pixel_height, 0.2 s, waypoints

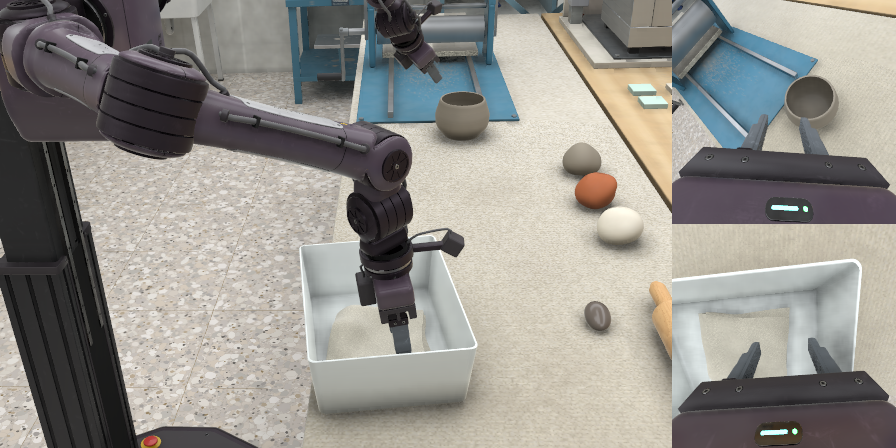R 59 655 865, 12 99 1, 7 0 -100, 68. L 192 552 1743, 42 72 56, 49 34 -80, 45. Camera 721, -2 48 88, 100 5 0

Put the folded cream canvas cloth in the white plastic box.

R398345064500496502500 L429070168
